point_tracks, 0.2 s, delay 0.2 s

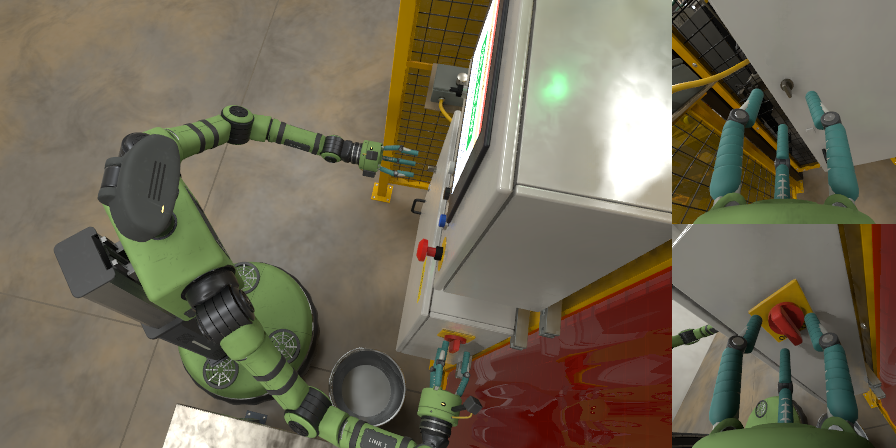R 250 280 1072, 29 -84 45, 96 26 -13, 56. L 215 -171 1387, 97 20 -10, -22 91 -34, 56. Camera 2163, -3 -36 -93
0: (438.4, 406.8, 1.018)
1: (432.2, 346.1, 1.077)
2: (466.7, 356.5, 1.067)
10: (369.3, 154.9, 1.399)
11: (408.7, 174.5, 1.374)
12: (413.2, 151.1, 1.400)

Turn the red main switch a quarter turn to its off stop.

0: (439.4, 403.1, 1.022)
1: (446.2, 346.7, 1.077)
2: (455.2, 349.4, 1.075)
10: (369.3, 154.9, 1.400)
11: (408.6, 174.5, 1.374)
12: (413.1, 151.1, 1.400)
